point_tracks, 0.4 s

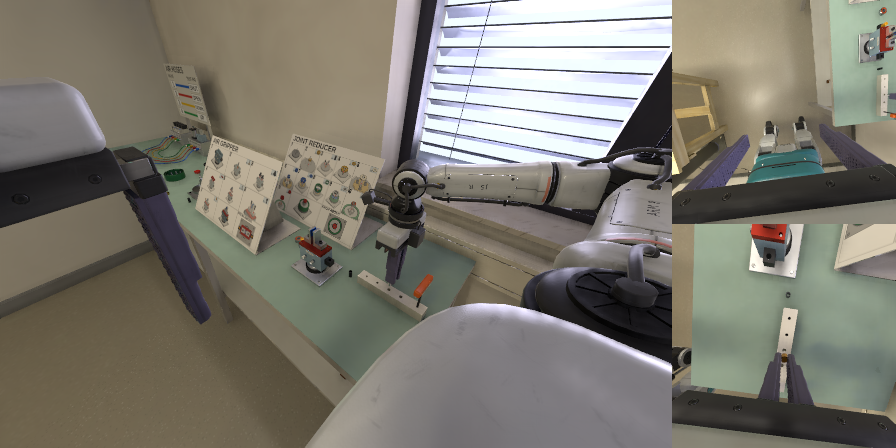R 140 128 622, 0 82 58, 65 -44 62, 11. L -163 99 169, 0 82 58, 64 -44 63, 128. Base. Head -50 35. Camera 541, 0 -82 -57
0: (399.3, 236.6, 0.552)
1: (388.7, 278.4, 0.612)
2: (395.1, 271.3, 0.631)
10: (-78.5, 224.1, 0.100)
11: (199.3, 300.4, 0.215)
12: (-99.9, 493.9, 0.122)
base: (0.000, 0.000, 0.000)
head: (-0.872, 0.611)

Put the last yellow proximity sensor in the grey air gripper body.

0: (400.0, 231.8, 0.545)
1: (389.7, 274.2, 0.606)
2: (395.4, 268.1, 0.622)
10: (-77.5, 223.9, 0.100)
11: (199.4, 300.2, 0.215)
12: (-99.0, 493.1, 0.123)
